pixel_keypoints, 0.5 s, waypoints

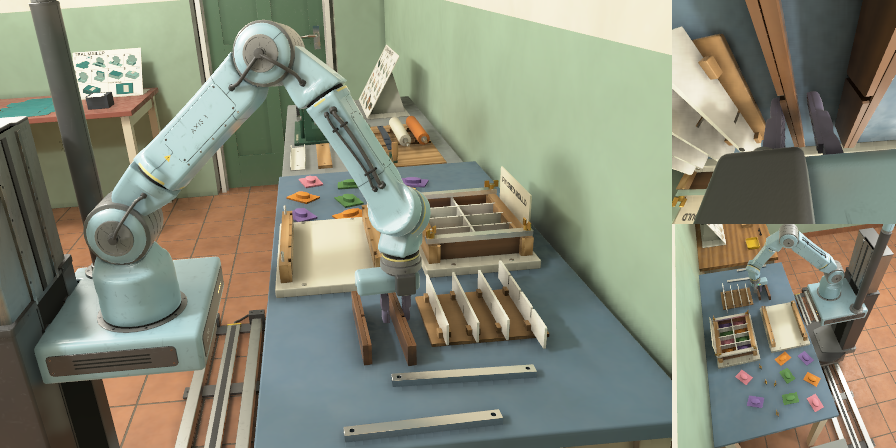R 116 156 1080, 7 92 39, -99 10 -7, 24. Base. Camera 603, -7 -92 -39

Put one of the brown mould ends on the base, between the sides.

R563539500570630499560632501 B500500500
